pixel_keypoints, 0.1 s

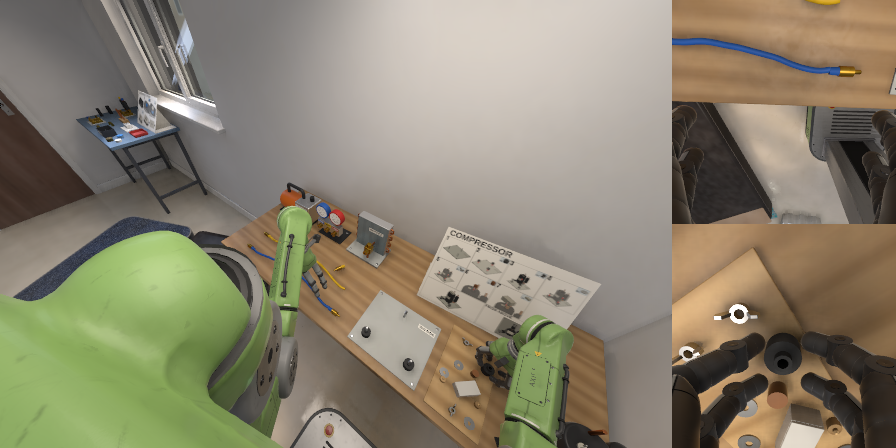R 475 439 683, 0 72 69, 37 64 -67, 26, tips 18 -21 146, 18 21 147, -18 21 147, -18 -21 147. L -107 177 745, 0 72 69, 79 42 -44, 126, tips 18 74 147, 18 -74 147, -18 -74 147, -18 74 147. Base. Camera 825, 0 -72 -69

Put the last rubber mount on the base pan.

R673696513644700516660729507t500500500i500500500m500501500r500500500 L463544500 B500500500
